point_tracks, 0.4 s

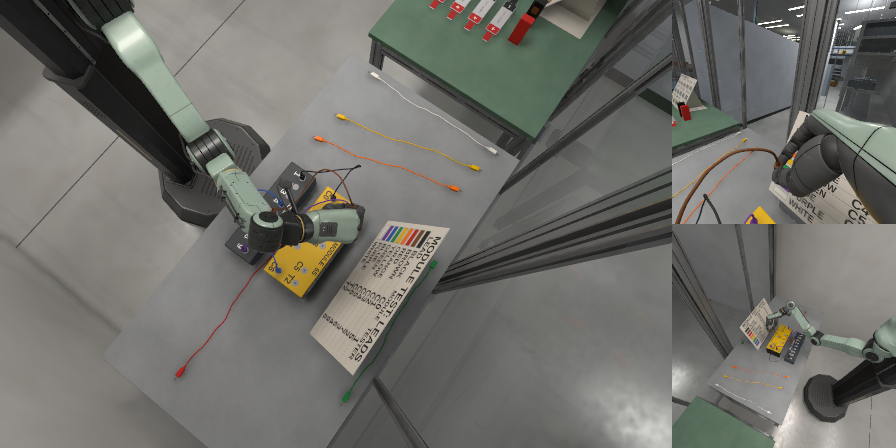R 40 -39 1024, 30 -27 92, 95 20 -25, 0, tips 20 42 148, 22 68 150, 8 54 76, -14 52 67. Base. Camera 1289, 0 -22 -98
0: (337.1, 220.2, 0.914)
1: (347.3, 206.9, 1.026)
2: (354.9, 208.4, 1.021)
3: (0.020, 0.042, 0.148)
4: (0.022, 0.068, 0.150)
5: (0.008, 0.054, 0.076)
6: (-0.014, 0.052, 0.067)
base: (0.000, 0.000, 0.000)

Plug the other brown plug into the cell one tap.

0: (328.3, 231.5, 1.009)
1: (336.8, 214.0, 1.118)
2: (343.6, 216.4, 1.115)
3: (0.024, 0.058, 0.143)
4: (0.025, 0.052, 0.144)
5: (0.008, 0.055, 0.075)
6: (-0.014, 0.052, 0.066)
base: (0.000, 0.000, 0.001)
